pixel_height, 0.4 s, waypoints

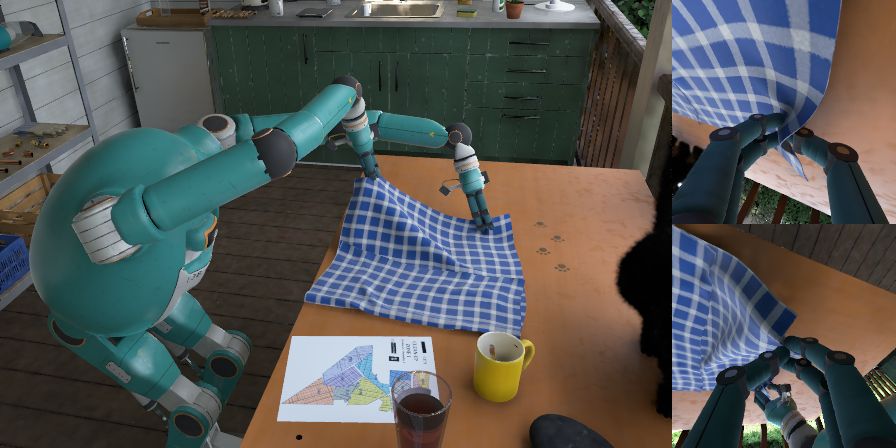R 65 618 1298, 26 95 17, -13 -14 98, 0, tips 0 -2 144, 12 9 147, -12 1 145. L 349 758 1271, 29 86 -42, 29 34 89, 0, tips 0 5 142, 12 -7 144, -12 -6 145. Camera 783, -2 50 86, 100 4 0

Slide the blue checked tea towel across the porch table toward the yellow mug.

R372174165500500500501t500509494i500487494m500494497 L485224025t500477486i500519491m500520489
